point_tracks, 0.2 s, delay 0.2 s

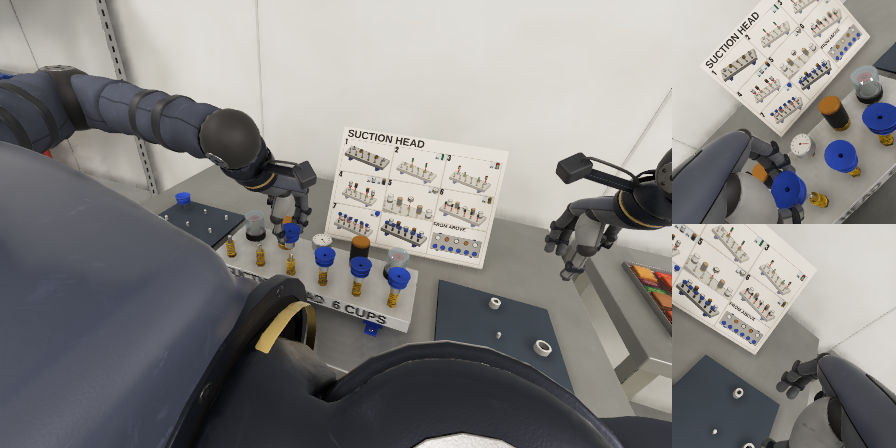R 360 55 483, -8 83 55, 32 -50 80, 52, tips 15 13 124, 24 80 126, 6 80 126, -10 40 66, -21 39 60. L -86 12 564, -9 83 55, -48 45 -75, 29, tips 15 -23 124, 24 -67 126, 6 -67 125, -10 -43 56, -22 -42 51. Base. Camera 489, 8 -83 -55
0: (604.5, 190.7, 0.416)
1: (567.5, 271.7, 0.454)
2: (555.2, 244.9, 0.512)
3: (0.015, 0.013, 0.124)
4: (0.024, 0.080, 0.126)
5: (0.006, 0.080, 0.126)
6: (-0.010, 0.040, 0.066)
7: (-0.021, 0.039, 0.060)
10: (289.0, 169.9, 0.497)
11: (280.7, 235.9, 0.545)
12: (296.4, 223.6, 0.582)
13: (0.015, -0.023, 0.124)
14: (0.024, -0.067, 0.126)
15: (0.006, -0.067, 0.125)
16: (-0.010, -0.043, 0.056)
17: (-0.022, -0.042, 0.051)
base: (0.000, 0.000, 0.000)

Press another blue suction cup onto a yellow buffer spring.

0: (603.8, 190.1, 0.416)
1: (567.0, 271.2, 0.454)
2: (554.7, 244.4, 0.511)
4: (0.024, 0.079, 0.126)
5: (0.006, 0.079, 0.126)
7: (-0.022, 0.039, 0.059)
10: (290.6, 177.5, 0.505)
11: (284.9, 239.9, 0.559)
12: (295.8, 231.1, 0.584)
13: (0.018, -0.044, 0.118)
14: (0.022, -0.054, 0.122)
15: (0.006, -0.060, 0.122)
17: (-0.021, -0.041, 0.052)
